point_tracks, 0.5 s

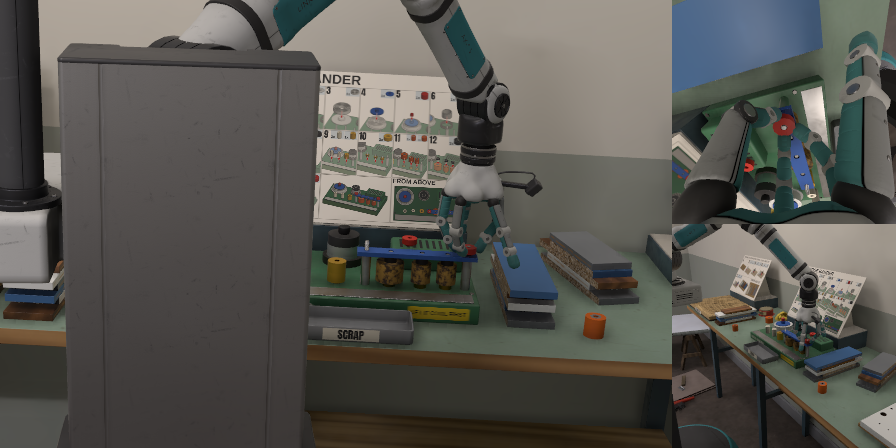R 228 38 1772, -5 95 31, -94 5 -33, 22, tips 0 -19 146, 100 -33 140, 10 16 146, -11 16 147, -89 -29 145. Base. Camera 646, 5 -95 -31
0: (474.6, 177.5, 1.735)
1: (478.8, 244.2, 1.779)
2: (456.7, 245.6, 1.766)
3: (0.000, -0.019, 0.146)
4: (0.100, -0.033, 0.140)
5: (0.010, 0.016, 0.146)
6: (-0.011, 0.016, 0.147)
7: (-0.089, -0.029, 0.145)
base: (0.000, 0.000, 0.000)

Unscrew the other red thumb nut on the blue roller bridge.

0: (474.6, 177.1, 1.735)
1: (473.9, 243.4, 1.779)
2: (461.5, 245.7, 1.764)
3: (0.000, -0.017, 0.145)
4: (0.101, -0.033, 0.140)
5: (0.009, 0.014, 0.145)
6: (-0.010, 0.014, 0.146)
